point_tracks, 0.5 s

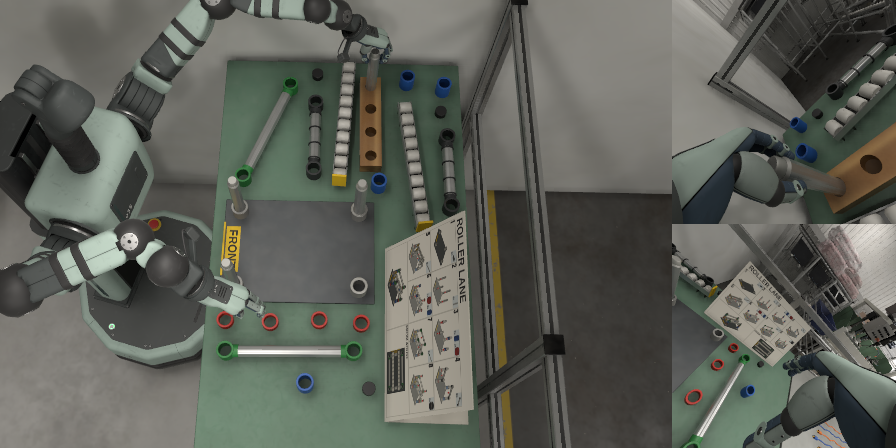R -191 151 1339, -2 37 93, 96 26 -9, 81, tips 13 -11 103, 20 89 104, 5 89 105, -9 33 55. L 98 -420 1777, -1 37 93, -99 14 -7, 25, tips 12 -20 105, 20 -57 105, 5 -57 106, -9 -34 55. Base. Camera 1656, 2 -37 -93
0: (227.3, 283.8, 1.228)
1: (210.2, 294.9, 1.344)
2: (260.0, 309.2, 1.335)
3: (0.013, -0.011, 0.103)
4: (0.020, 0.089, 0.104)
5: (0.005, 0.089, 0.105)
6: (-0.009, 0.033, 0.055)
10: (376.6, 28.1, 1.666)
11: (364.9, 58.9, 1.776)
12: (382.1, 56.6, 1.779)
13: (0.012, -0.020, 0.105)
14: (0.020, -0.057, 0.105)
15: (0.005, -0.057, 0.106)
16: (-0.009, -0.034, 0.055)
base: (0.000, 0.000, 0.000)

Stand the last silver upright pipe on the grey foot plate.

0: (227.4, 283.8, 1.228)
1: (210.3, 294.8, 1.344)
2: (260.1, 309.2, 1.335)
3: (0.013, -0.010, 0.103)
10: (376.6, 28.1, 1.666)
11: (368.4, 58.4, 1.776)
12: (378.5, 57.1, 1.778)
13: (0.014, -0.038, 0.099)
14: (0.019, -0.050, 0.103)
15: (0.004, -0.049, 0.102)
16: (-0.009, -0.034, 0.053)
